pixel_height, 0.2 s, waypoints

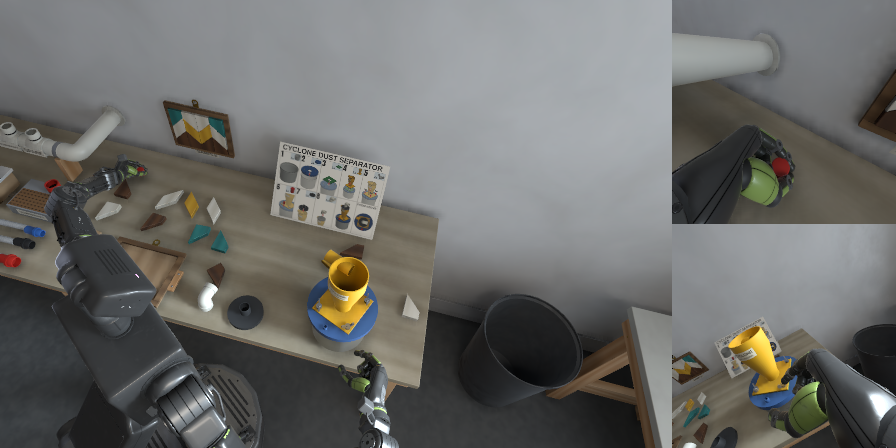R 113 1011 340, -60 47 65, 73 -1 68, 24, tips 15 20 125, 15 74 126, 6 43 74, -10 40 66, -21 39 60. L -706 1289 1206, 57 70 42, 59 0 -80, 0, tips 15 -37 121, 23 -49 122, 7 -44 65, -10 -40 59, -21 -40 53. Base. Camera 1314, 6 80 60, 100 -7 0

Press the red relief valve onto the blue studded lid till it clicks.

R350360303500500500499t500500500i500500500m500500500r500500500l500500500 L143170025t504481493i497516492m500499497r500499498l500499499 B500500500
